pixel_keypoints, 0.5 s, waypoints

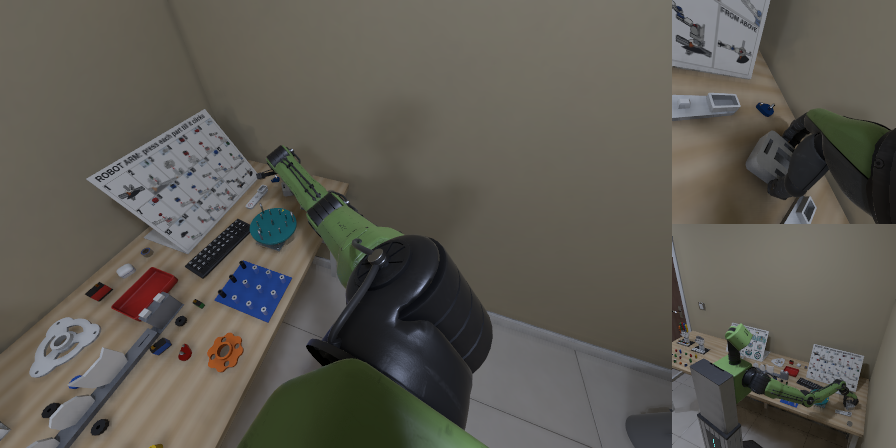R -174 -153 901, 17 60 78, -24 -75 62, 54, tips 15 12 125, 23 81 125, 7 81 125, -10 40 62. Base. Head -58 50. Camera 616, 0 -64 -77

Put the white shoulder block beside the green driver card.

R444400485456445491455431482t501511499i499493500m500494499r500501494
